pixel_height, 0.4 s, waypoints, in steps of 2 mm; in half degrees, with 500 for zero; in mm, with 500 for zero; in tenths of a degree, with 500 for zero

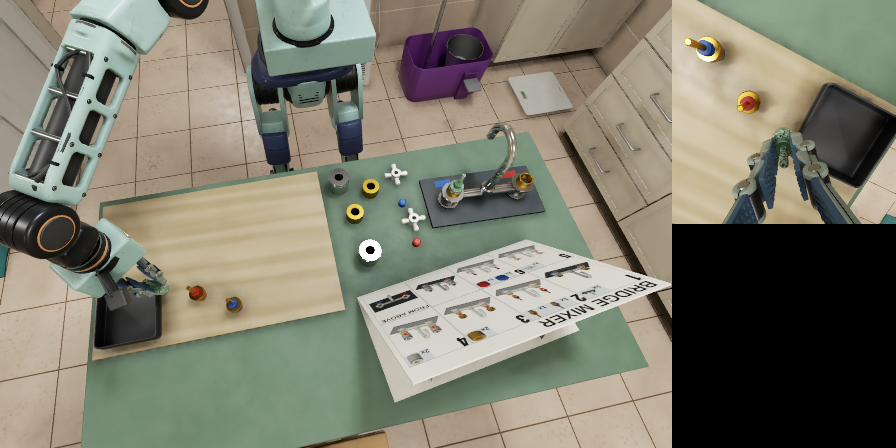R -348 650 158, 0 100 0, -60 0 -80, 17. Base. Camera 1639, 1 92 40, 100 -1 0

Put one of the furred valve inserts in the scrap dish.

R149282494500500500493 B500460500
